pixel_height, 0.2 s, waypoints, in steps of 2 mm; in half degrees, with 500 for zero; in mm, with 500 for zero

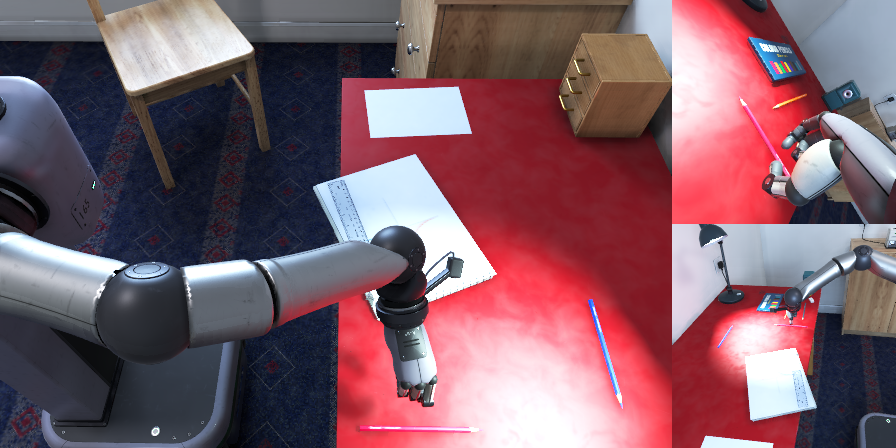R 103 720 261, 0 100 0, 21 0 -98, 10, tips 14 24 91, 15 55 92, 5 37 62, -8 34 56. Camera 1523, 0 81 59, 100 1 0

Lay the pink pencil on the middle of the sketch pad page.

R417406395500521500499t500500500i499500500m500500499r500500500
